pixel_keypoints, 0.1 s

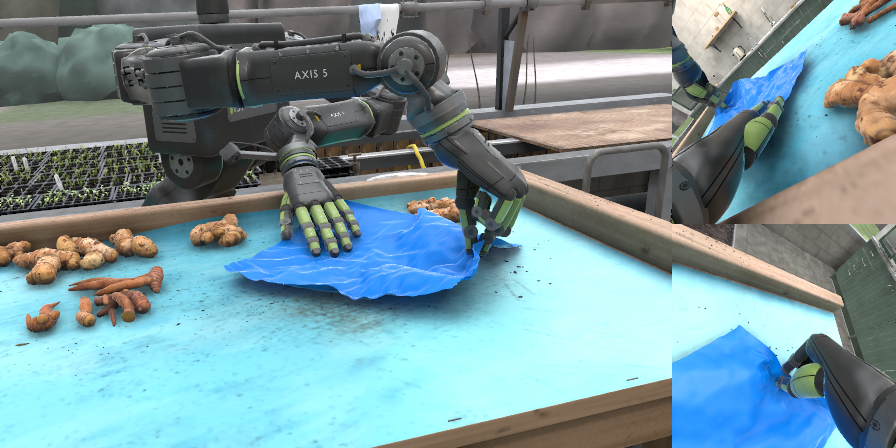R 167 23 688, -10 93 35, 96 18 -22, 0, tips 14 41 125, 16 52 126, 6 45 63, -10 43 56, -22 41 51. L -40 50 877, 12 99 10, -28 -7 96, 30, tips 55 -104 74, 26 -142 98, 4 -155 101, -18 -144 99, -39 -123 85. Camera 1181, -5 -95 -31

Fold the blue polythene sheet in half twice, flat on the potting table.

R660385501t503520492i504481492m500500500r500500500l501499501 L460429502466546500473552505t500500501i501501502m500501501r500501501l500501501
